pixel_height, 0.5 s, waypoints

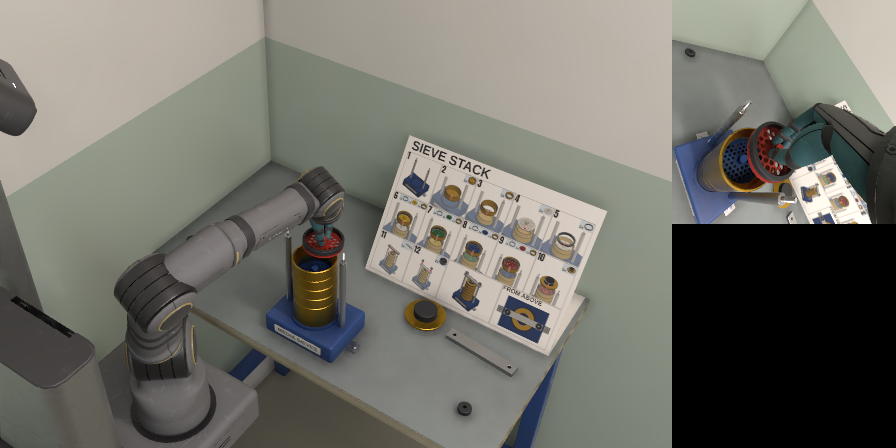R -13 973 1093, 0 100 0, 15 0 99, 5, tips 13 28 104, 17 46 106, 4 47 105. Base. Camera 1207, 1 65 76, 100 -1 0

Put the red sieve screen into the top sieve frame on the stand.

R312243224500501500495t501513496i499491496m500496498 B500500500
